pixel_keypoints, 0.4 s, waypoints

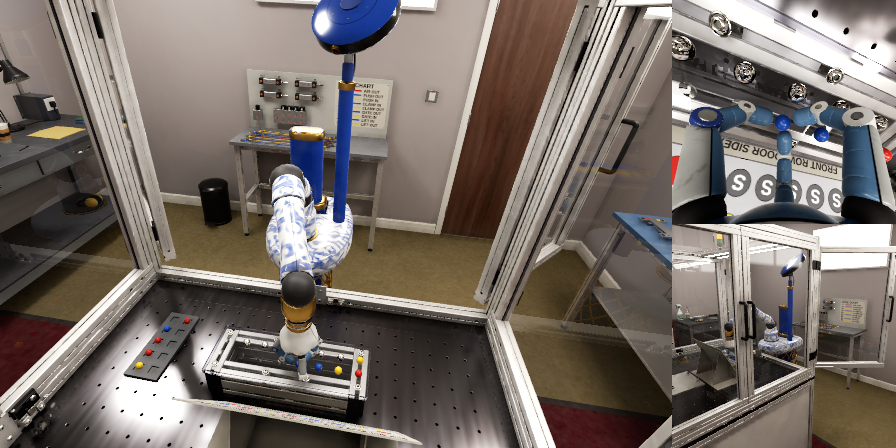R -90 349 840, -5 85 53, 96 19 -22, 24, tips 0 -22 132, 17 10 132, -16 10 132. Base. Camera 1682, 5 -85 -52

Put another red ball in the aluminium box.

R462655494454701495472709493t500500500i501501500m498501500 B500500500
